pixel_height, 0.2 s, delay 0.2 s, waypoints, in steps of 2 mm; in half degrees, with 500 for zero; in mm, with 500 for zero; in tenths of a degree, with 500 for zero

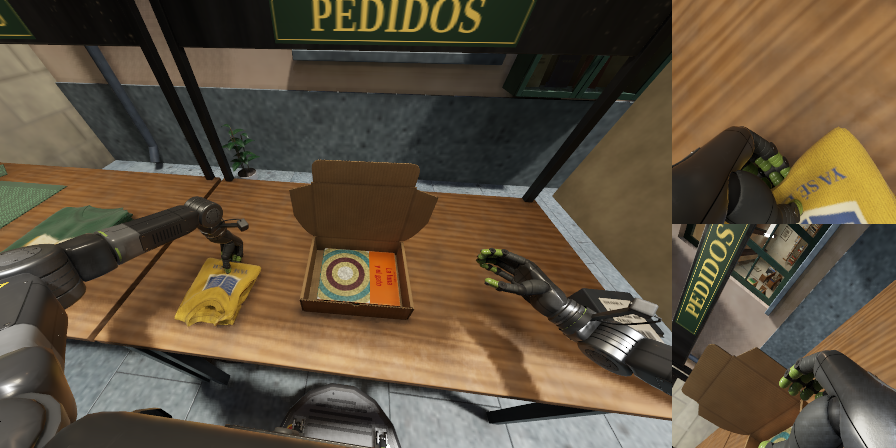R 343 430 280, -96 0 29, 29 0 96, 60, tips 15 9 125, 21 85 126, 4 84 125, -13 85 121, -27 87 109. L -339 621 408, -10 83 -56, -14 -56 -81, 21, tips 15 -27 124, 21 -62 125, 4 -62 125, -13 -64 121, -27 -62 109. Base. Camera 1463, 0 72 70, 100 0 0

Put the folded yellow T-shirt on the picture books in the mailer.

R488267517500500500501t500500500m500499500l500500500 L231267420499500500486t499491500i500508500m500507500r500508500l500507500 B500499500
